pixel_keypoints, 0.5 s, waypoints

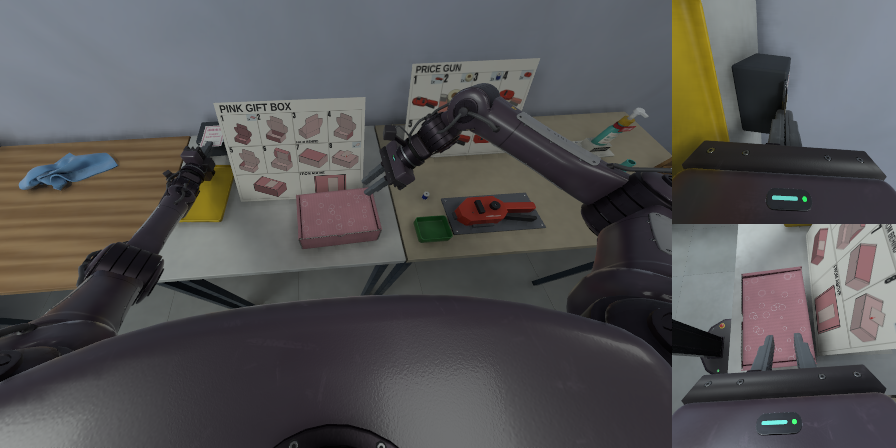R 88 -104 612, -63 43 64, -11 -87 48, 28. L -450 -279 798, 7 -84 54, -1 -54 -84, 0. Base. Camera 649, 0 -47 -88

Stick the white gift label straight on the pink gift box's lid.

R567401500 L351408433365370445367375435 B500500500
